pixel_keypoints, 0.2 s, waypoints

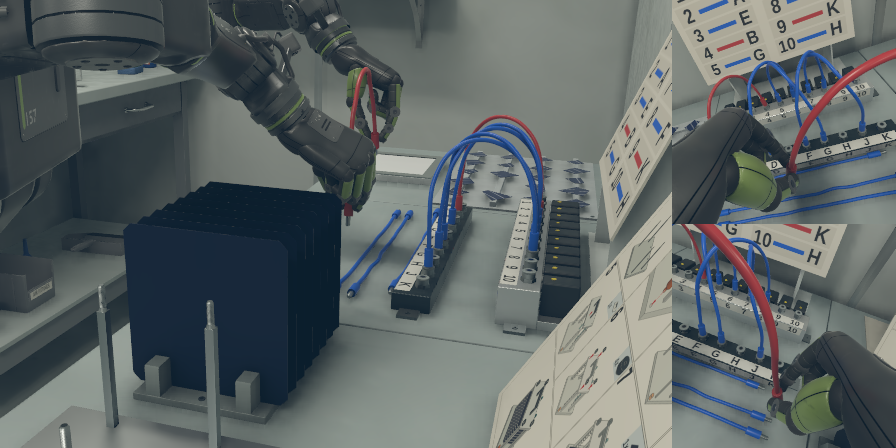R 16 -27 938, 10 77 63, 95 11 -28, 0, tips 16 36 124, 17 56 125, 6 45 63, -10 43 56, -22 42 51. L 57 -133 1102, -2 100 -2, -99 -2 11, 0, tips 15 -37 124, 16 -58 125, 6 -45 62, -10 -43 56, -22 -42 51. Base. Camera 391, 2 -95 -31

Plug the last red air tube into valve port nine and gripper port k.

R511326444517431468533433468t503516495i502484494m500500500r500500500l500500500 L537266492529378461542378462t501493498i501508497m500501501r500500500l501500501 B500500500
